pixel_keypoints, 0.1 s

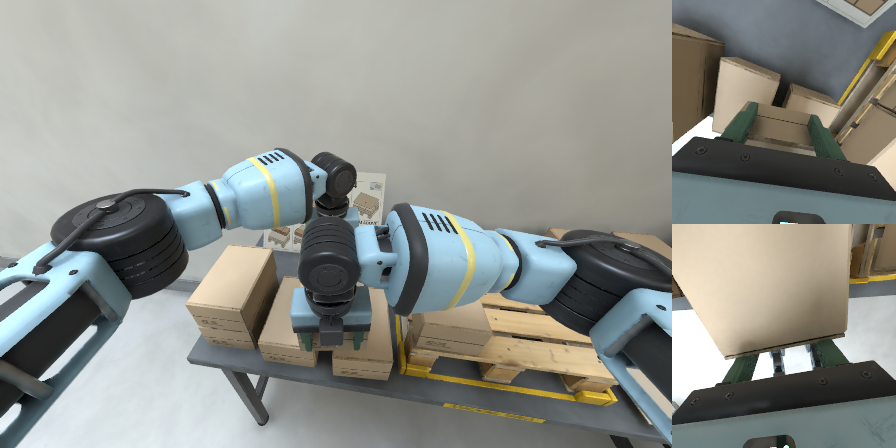R -5 202 410, 1 80 61, 100 -2 1, 70. L -9 71 578, -1 78 62, 100 0 1, 70. Base. Camera 615, 0 -80 -60

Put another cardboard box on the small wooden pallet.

R527602440497672448548666459 L511480435529543445490545439
